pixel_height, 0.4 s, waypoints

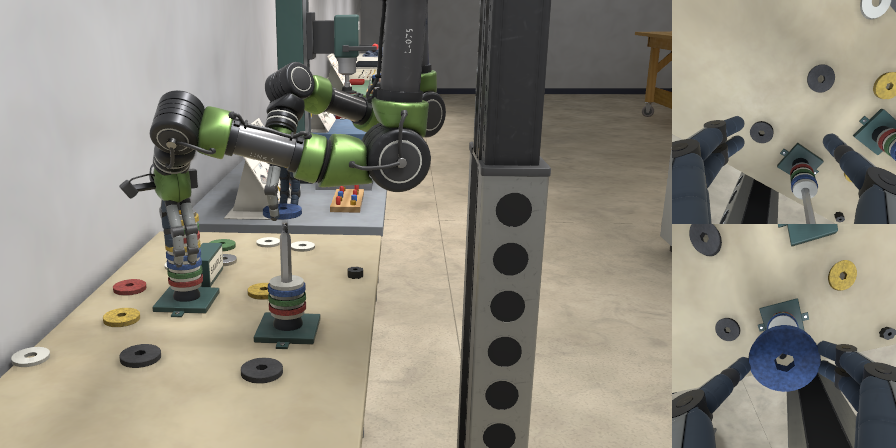R -109 368 1332, 0 100 0, 24 0 97, 69, tips 0 -43 145, 12 43 146, -12 43 146. L -275 390 1152, 0 100 0, -45 0 89, 84, tips 0 51 146, 12 -50 147, -12 -50 147. Base. Camera 631, 0 29 96, 100 1 0

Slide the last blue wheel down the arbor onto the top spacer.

R284229217499499500485t500510499i500492500m500492500 L176246242500500500501t500500500i500500500m500501500 B500500500
